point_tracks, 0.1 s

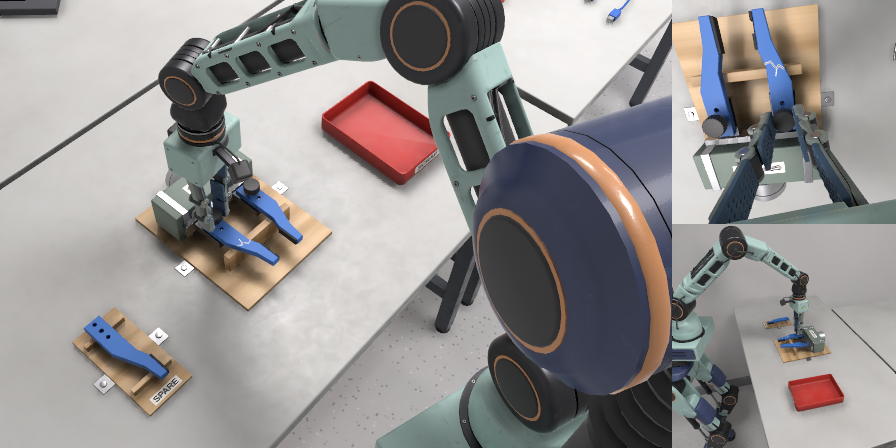R -189 -20 1129, -5 59 81, -52 67 -52, 24. Base. Camera 1845, 5 -59 -81
0: (205.0, 158.8, 1.032)
1: (220.7, 200.9, 1.140)
2: (203.3, 219.8, 1.117)
base: (0.000, 0.000, 0.000)

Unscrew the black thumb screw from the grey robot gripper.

0: (205.2, 159.3, 1.033)
1: (214.6, 201.6, 1.140)
2: (209.9, 219.6, 1.120)
